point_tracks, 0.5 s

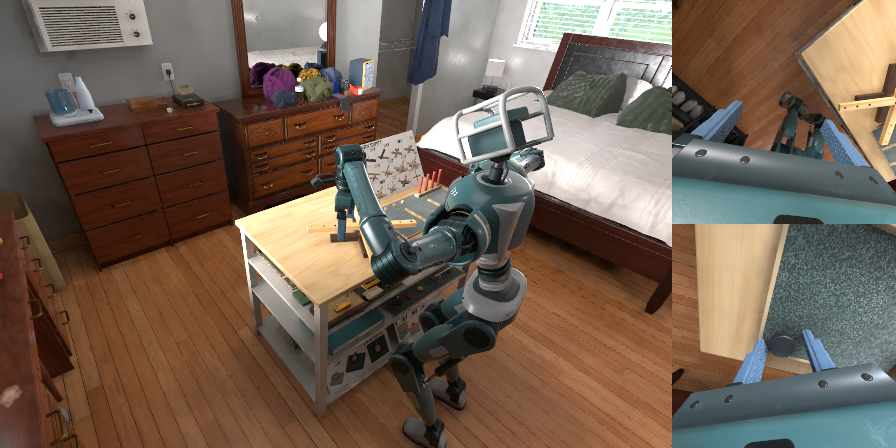R 681 -123 1948, -3 83 55, -93 -23 30, 51. L 29 3 1069, -2 83 55, 23 -53 81, 110. Base. Camera 978, 3 -83 -55
0: (471.8, 178.4, 1.881)
1: (473.6, 200.6, 1.937)
2: (459.5, 197.7, 1.958)
10: (347.1, 186.6, 1.003)
11: (349.9, 212.4, 1.122)
12: (340.4, 236.9, 1.016)
base: (0.000, 0.000, 0.000)

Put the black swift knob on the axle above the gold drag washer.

0: (471.9, 178.4, 1.881)
1: (468.6, 199.6, 1.945)
2: (464.6, 198.8, 1.951)
